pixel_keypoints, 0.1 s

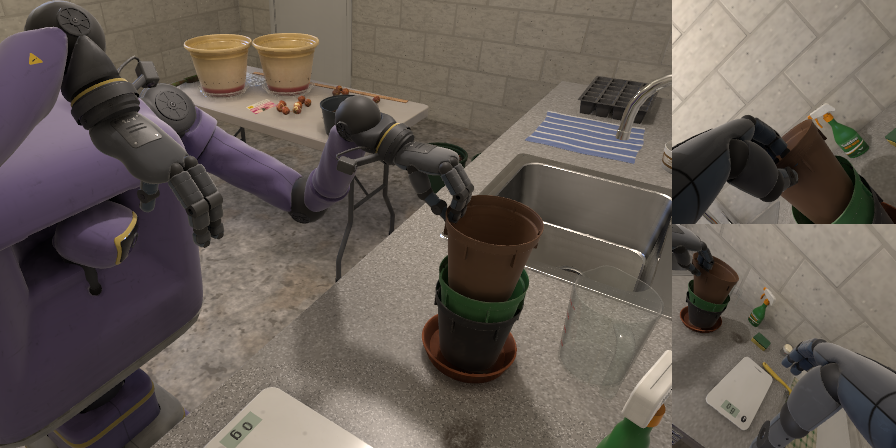R -175 -9 559, 0 84 54, 81 31 -49, 83, tips 17 -11 104, 26 92 107, 7 92 107. L 167 -18 737, 44 88 18, -68 19 71, 0, tips 17 -31 105, 26 -46 107, 7 -46 107. Camera 634, -1 -84 -54

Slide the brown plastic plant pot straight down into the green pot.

R319329500311466500372508500 L578398524605509523617505523t503473486i500521486m500512494
